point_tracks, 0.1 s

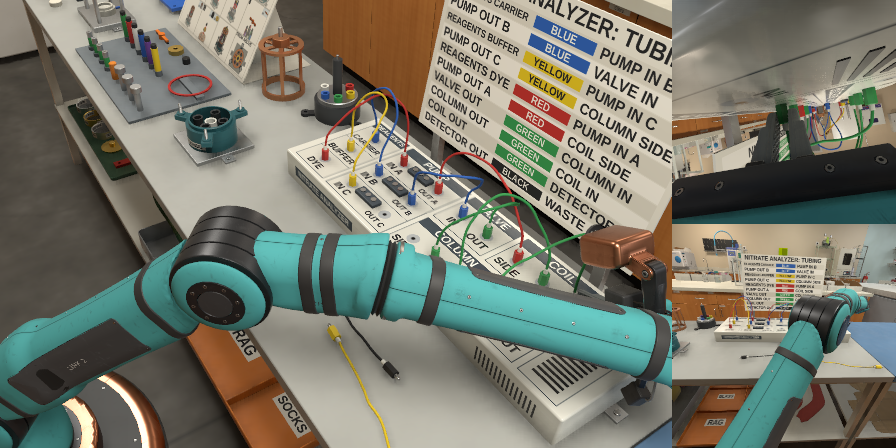R 346 109 931, -30 -19 93, -94 22 -26, 12. Camera 769, 0 -76 -65
0: (638.0, 327.5, 0.819)
1: (585.5, 296.4, 0.936)
2: (566.7, 301.9, 0.927)

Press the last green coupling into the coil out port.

0: (637.2, 327.5, 0.820)
1: (589.2, 294.4, 0.938)
2: (561.6, 302.6, 0.926)
